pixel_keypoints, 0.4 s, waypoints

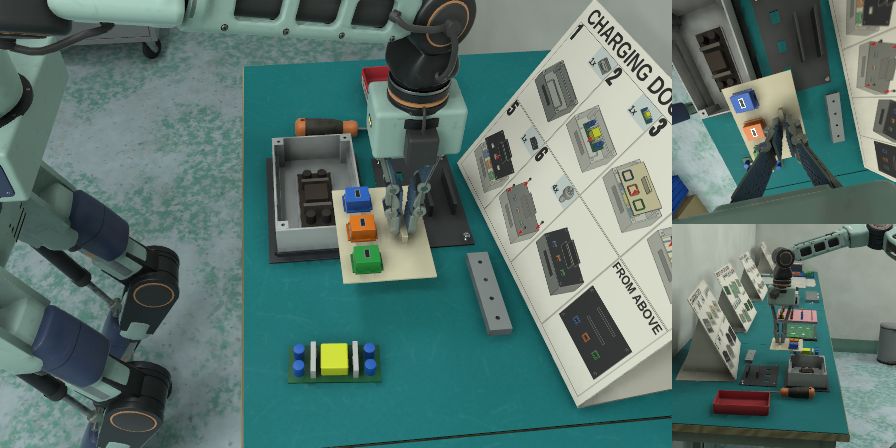R 82 -10 801, -1 68 73, 100 -6 7, 7. Base. Camera 687, 0 -68 -74

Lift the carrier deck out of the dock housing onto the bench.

R631453432607565439624563439 B500500500
